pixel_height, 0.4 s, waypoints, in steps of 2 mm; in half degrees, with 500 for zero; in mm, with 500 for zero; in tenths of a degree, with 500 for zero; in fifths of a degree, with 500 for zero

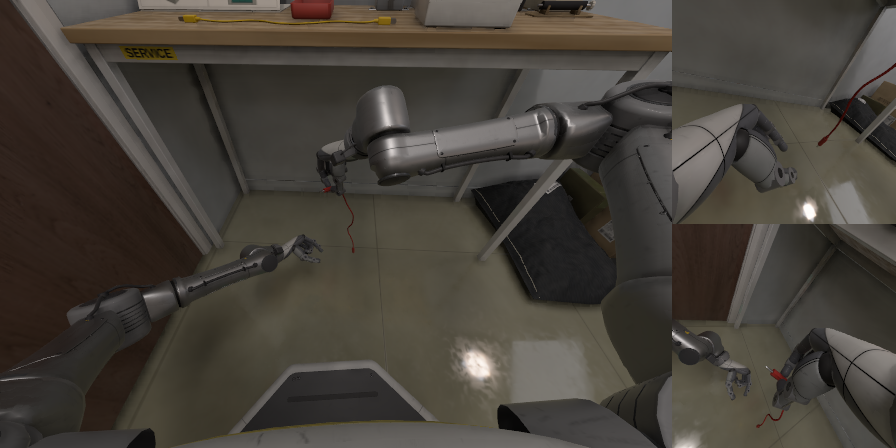R -10 367 444, -3 100 -2, -61 0 79, 0, tips 18 42 122, 19 63 124, 7 48 70, -11 46 62. L -65 718 488, 81 57 -12, -15 0 -99, 16, tips 15 -28 134, 16 -73 135, 7 -47 80, -11 -44 71. Base. Head -3 48. Camera 940, 0 75 67, 100 0 0

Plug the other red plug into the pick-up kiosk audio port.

R331188286t499505498i501495498r500500500 L318253111500500500501t500500500i500500501m500500501r500500500 B500500500
